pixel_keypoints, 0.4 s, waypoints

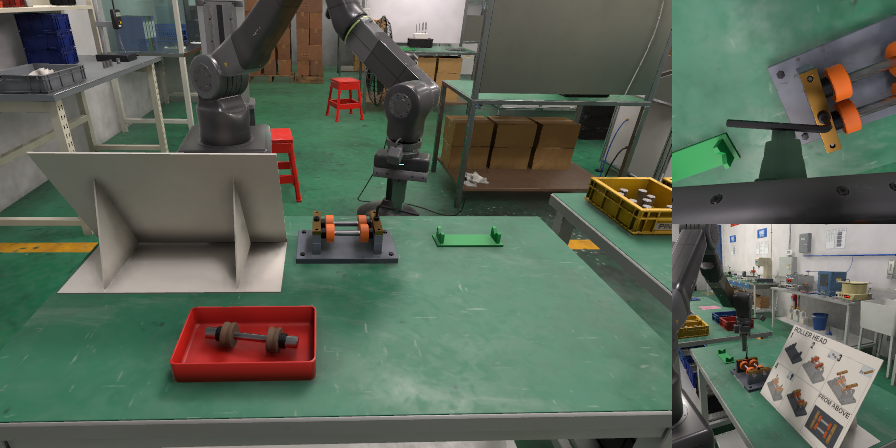R 133 -36 935, -2 89 46, -97 -14 21, 0. Base. Camera 504, 2 -89 -46

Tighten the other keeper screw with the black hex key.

R537403464539485468529484464 B500500500
